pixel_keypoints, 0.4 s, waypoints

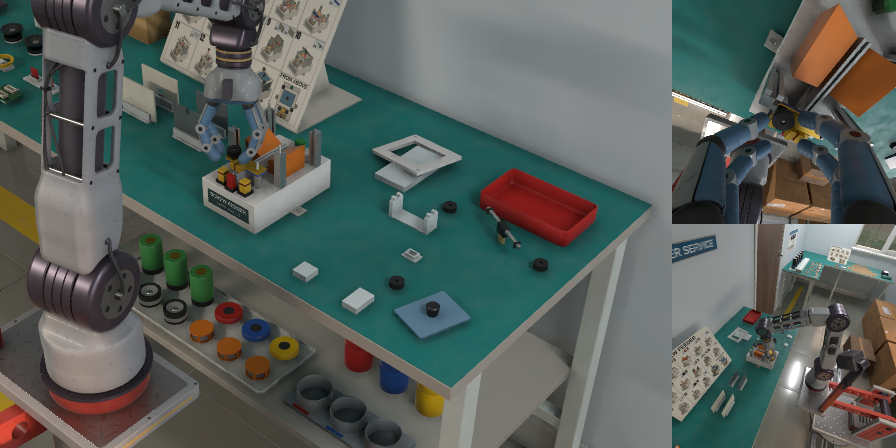R -178 -124 1812, -5 93 37, 99 10 -11, 31, tips 18 -24 147, 18 24 146, -18 23 146, -18 -23 147. Base. Camera 1100, 2 -80 -59

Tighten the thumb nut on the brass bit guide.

R394288500385392497412389503t500500500i500500500m500500500r500500500 B500500500
